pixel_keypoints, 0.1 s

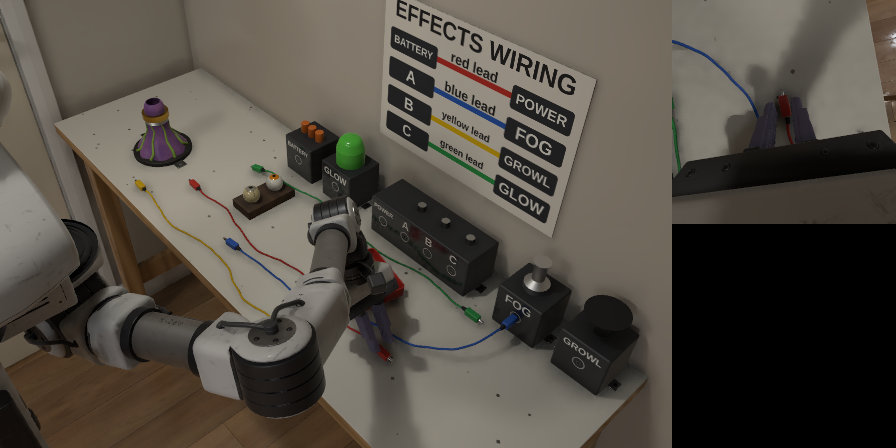R 73 194 1117, 33 90 29, -76 44 -48, 20. Base. Camera 923, -1 -75 -67

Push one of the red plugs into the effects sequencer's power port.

R520586509550670507535686510 B500500500
